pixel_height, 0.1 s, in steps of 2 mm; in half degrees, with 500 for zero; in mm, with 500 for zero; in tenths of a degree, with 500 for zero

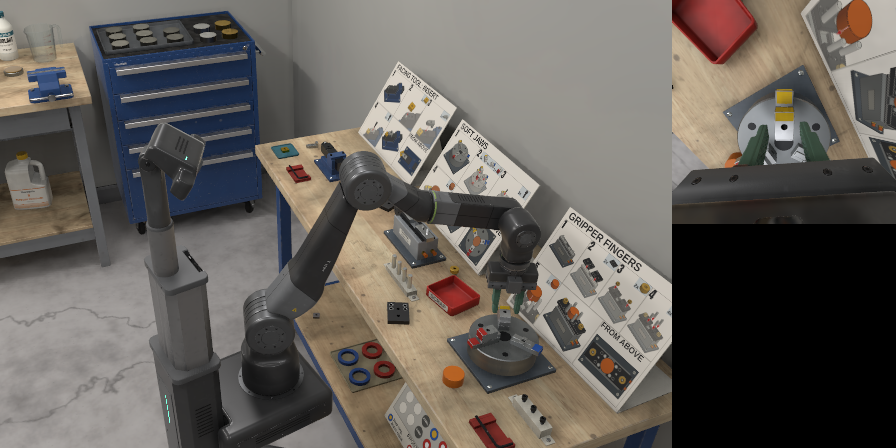R 424 1151 1362, 0 100 0, 100 0 -4, 41. Base. Camera 2168, 1 56 83, 100 -1 0

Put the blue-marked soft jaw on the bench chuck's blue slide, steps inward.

R504292521501452498509 B500500500
